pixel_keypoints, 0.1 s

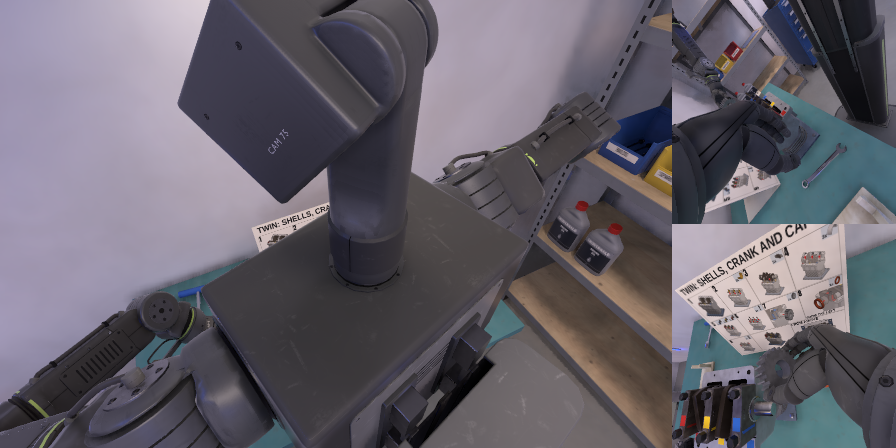R 131 88 928, -72 69 0, -13 -13 98, 55, tips 12 8 105, 18 74 105, 3 75 105, -11 69 102, -23 70 91. L -207 268 746, 7 69 72, -99 15 -6, 27, tips 13 -19 105, 18 -59 105, 3 -59 106, -10 -59 102, -24 -61 92. Base. Camera 976, -4 -70 -72

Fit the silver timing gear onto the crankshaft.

R584522520553567518546562502t503538490i499478497m500486498r500495500l500500501 L382651499387696499413689500t500500500i500500500m500500500r500500500l500500500 B500500500
